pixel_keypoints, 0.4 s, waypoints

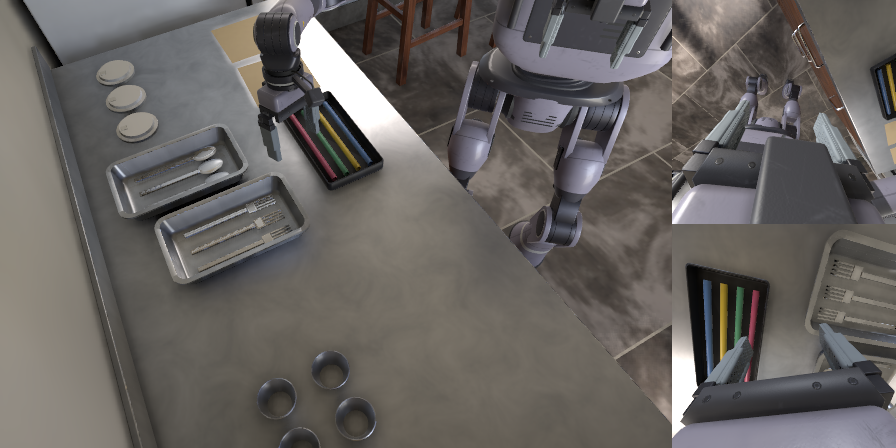R -81 -162 910, 6 67 74, -65 59 -48, 94. L 378 -267 736, 4 56 83, -95 -23 20, 94. Camera 764, -4 -56 -83

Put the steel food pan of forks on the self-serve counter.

R473307387493386398434404400 L776135500
